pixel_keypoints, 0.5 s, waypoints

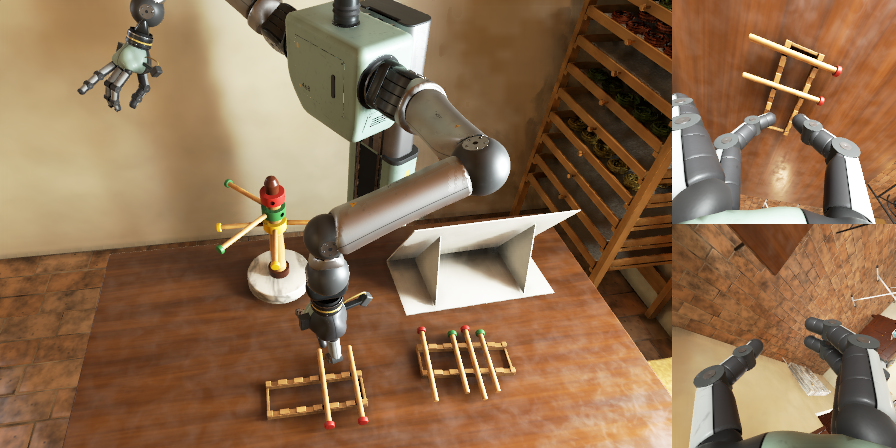R -541 -311 1247, -40 84 36, -43 17 -89, 48, tips 0 -34 145, 23 32 146, 0 31 147, -23 102 129. L -20 255 1006, -2 73 68, 39 64 -67, 18, tips 0 19 145, 23 -100 132, 0 -17 147, -23 -101 131. Base. Camera 1036, 2 -73 -68

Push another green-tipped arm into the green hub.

R300248500299317503276315497t500500500i500500501m500500500r500500500 L512689496516743503503733488t500500500i500496496m500500500r500498498 B500500500
